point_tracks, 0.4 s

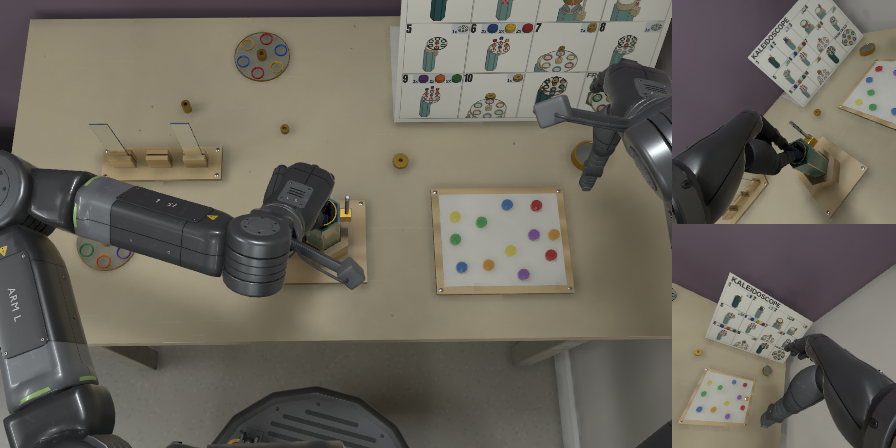R 285 -101 763, 0 31 95, 25 -92 30, 96, tips 15 -12 123, 21 106 124, 4 106 125, -13 107 122, -28 104 102. L -27 -19 952, 4 20 98, -35 92 -18, 0, tips 17 -41 124, 18 -52 126, 6 -45 63, -10 -43 56, -22 -42 51. Base. Camera 1091, 1 -31 -95
0: (641.1, 75.5, 0.649)
1: (587.2, 178.8, 0.746)
2: (601.9, 85.7, 0.780)
3: (0.015, -0.012, 0.123)
4: (0.021, 0.106, 0.124)
5: (0.004, 0.106, 0.125)
6: (-0.013, 0.107, 0.122)
7: (-0.028, 0.104, 0.102)
10: (308.7, 187.4, 0.834)
11: (312.9, 216.2, 0.950)
12: (318.0, 202.8, 0.954)
13: (0.017, -0.041, 0.124)
14: (0.018, -0.052, 0.126)
15: (0.006, -0.045, 0.063)
16: (-0.010, -0.043, 0.056)
17: (-0.022, -0.042, 0.051)
base: (0.000, 0.000, 0.000)

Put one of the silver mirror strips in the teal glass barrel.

0: (641.1, 75.4, 0.649)
1: (587.3, 178.7, 0.746)
2: (602.0, 85.7, 0.780)
10: (308.8, 190.6, 0.845)
11: (313.0, 218.7, 0.961)
12: (318.1, 205.5, 0.964)
13: (0.021, -0.055, 0.119)
14: (0.019, -0.037, 0.120)
15: (0.006, -0.045, 0.062)
17: (-0.022, -0.042, 0.050)
